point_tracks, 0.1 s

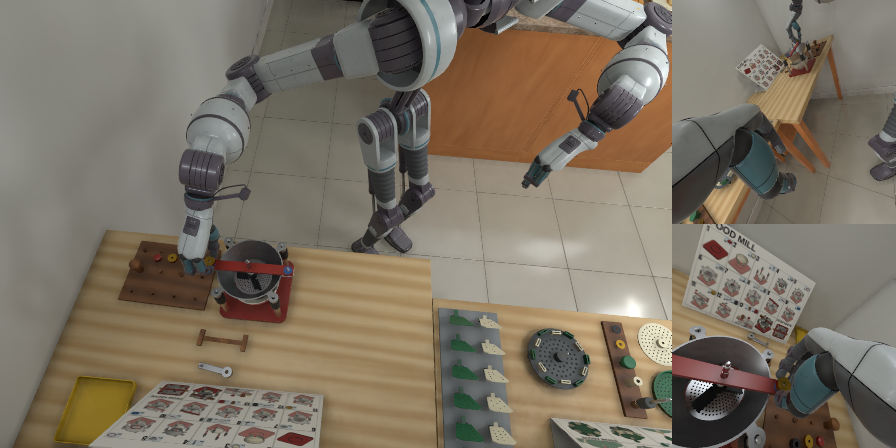R -321 90 1006, -2 49 87, -37 81 -47, 16, tips 20 40 152, 33 77 154, 8 76 153. L 559 -129 1118, -6 49 87, 78 -52 35, 23, tips 21 -28 153, 22 -88 154, 9 -54 93. Base. Camera 1113, 3 -50 -87
0: (195.0, 236.8, 0.902)
1: (212.0, 252.6, 1.015)
2: (204.7, 264.8, 0.998)
3: (0.020, 0.040, 0.152)
4: (0.033, 0.077, 0.154)
5: (0.008, 0.076, 0.153)
10: (556.5, 149.5, 1.013)
11: (537.9, 173.6, 1.125)
12: (528.6, 180.9, 1.110)
13: (0.021, -0.028, 0.153)
14: (0.022, -0.088, 0.154)
15: (0.009, -0.054, 0.093)
base: (0.000, 0.000, 0.000)

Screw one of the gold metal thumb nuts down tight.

0: (195.5, 237.5, 0.900)
1: (212.0, 256.9, 1.008)
2: (204.9, 262.1, 1.000)
3: (0.022, 0.050, 0.149)
4: (0.032, 0.071, 0.153)
5: (0.009, 0.072, 0.152)
10: (556.5, 149.6, 1.013)
11: (537.9, 173.6, 1.125)
12: (528.6, 181.0, 1.110)
14: (0.022, -0.089, 0.154)
